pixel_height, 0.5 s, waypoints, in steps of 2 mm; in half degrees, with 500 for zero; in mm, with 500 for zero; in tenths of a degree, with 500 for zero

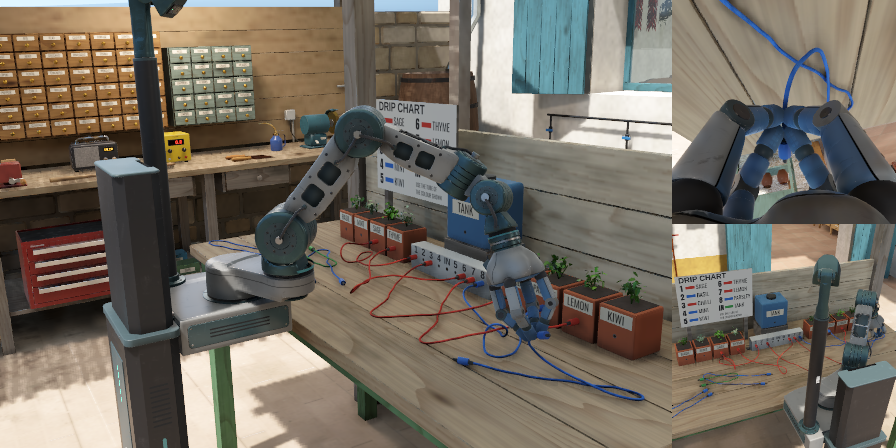R 351 518 1198, 23 91 -34, 82 -37 -43, 6, tips 0 -12 159, 11 0 158, 0 13 156, -13 0 157. Base. Camera 1466, -1 24 97, 100 3 0

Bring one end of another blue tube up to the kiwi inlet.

R550336464466413531494t500507497i493500496m500497499r503500498 B500500500
